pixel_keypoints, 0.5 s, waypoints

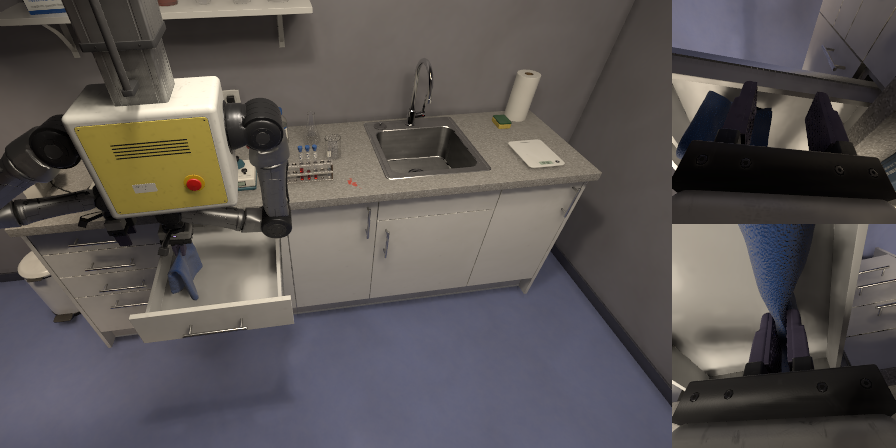R -522 86 1276, -8 74 66, -98 5 -17, 10. L -711 42 1295, 0 74 68, -15 -67 73, 50. Base. Camera 1864, 0 -74 -68

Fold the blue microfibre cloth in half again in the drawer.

R372513542371550535365550534 L278477500 B500500500
